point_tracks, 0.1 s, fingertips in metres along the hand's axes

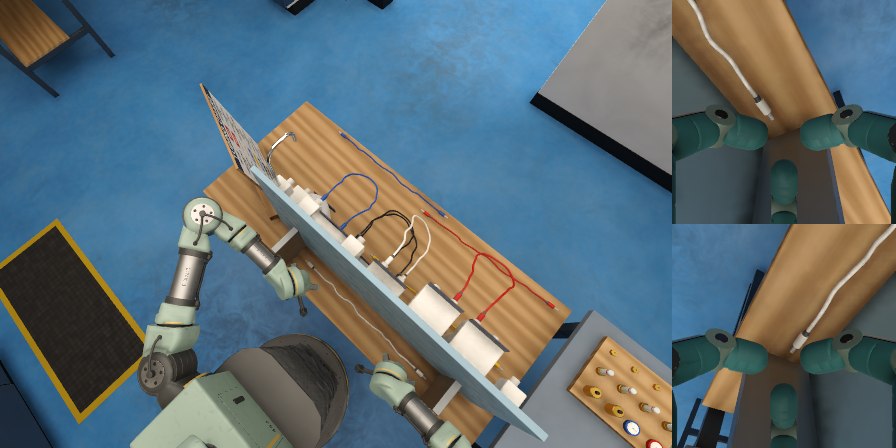R 173 469 1030, 19 36 91, 70 -70 13, 24, tips 0 -20 133, 17 10 132, -18 10 132. L -119 203 1137, 4 18 98, -68 72 -11, 24, tips 0 20 133, 17 -10 132, -18 -10 132. Base. Camera 1301, -5 -33 -94
0: (389.4, 377.6, 0.920)
1: (386.2, 380.6, 1.027)
2: (395.9, 369.8, 1.033)
3 thumb: (0.000, -0.020, 0.133)
4 index: (0.017, 0.010, 0.132)
5 middle: (-0.018, 0.010, 0.132)
10: (294.3, 282.3, 1.019)
11: (295.5, 287.4, 1.135)
12: (304.4, 277.8, 1.139)
13 thumb: (0.000, 0.020, 0.133)
14 index: (0.017, -0.010, 0.132)
15 middle: (-0.018, -0.010, 0.132)
base: (0.000, 0.000, 0.000)

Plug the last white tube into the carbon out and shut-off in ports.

0: (400.6, 376.7, 0.965)
1: (399.5, 380.0, 1.070)
2: (408.8, 369.8, 1.073)
10: (298.2, 275.2, 1.075)
11: (299.1, 277.8, 1.194)
12: (307.5, 268.7, 1.196)
13 thumb: (0.000, 0.021, 0.133)
15 middle: (-0.017, -0.010, 0.132)
